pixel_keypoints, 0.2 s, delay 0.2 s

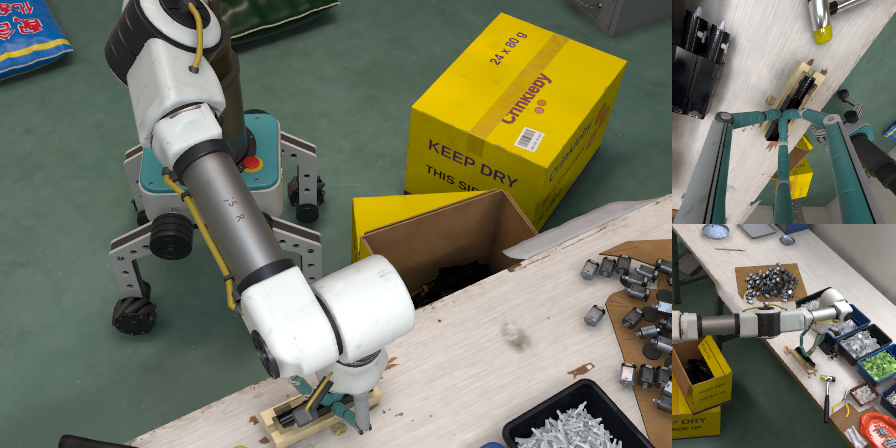R -3 209 1027, -10 46 88, -45 -81 38, 1, tips 0 -11 198, 5 1 199, -4 1 200. Base. Camera 1700, 0 -65 -76

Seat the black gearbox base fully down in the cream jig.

R510721498498767502492749500t500505498i490496496m510496496 B500500500
